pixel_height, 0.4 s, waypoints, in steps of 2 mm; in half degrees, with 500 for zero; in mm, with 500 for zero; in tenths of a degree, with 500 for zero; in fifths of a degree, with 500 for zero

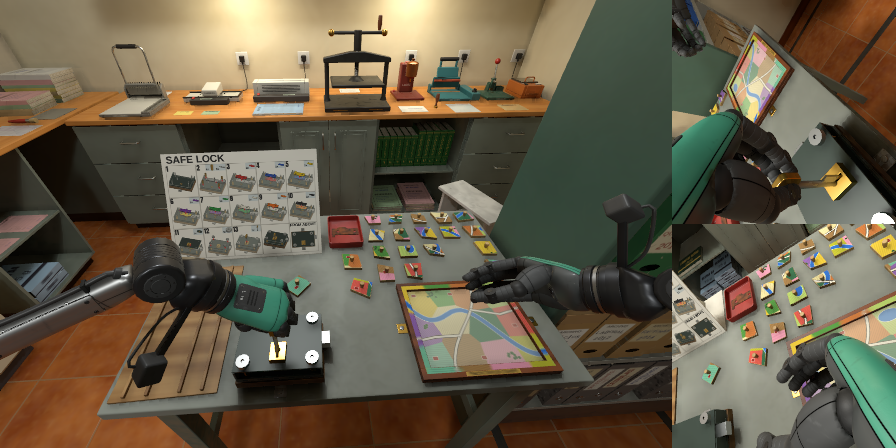R 226 365 290, -88 48 5, 28 43 86, 50, tips 15 14 124, 21 79 125, 4 79 125, -13 79 122, -28 82 110. L -109 440 263, -4 95 32, -100 -6 6, 3, tips 15 -38 124, 20 -56 125, 4 -54 125, -13 -51 122, -28 -53 109. Base. Head 0 36. Camera 1395, 0 63 78, 100 0 0

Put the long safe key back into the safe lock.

R475287515500500500501t500499500i500500500m500500500r500500500l500500500 L271328476500500500497t499485495i500509496m501507496r500500499l500500500 B500500500 E500500
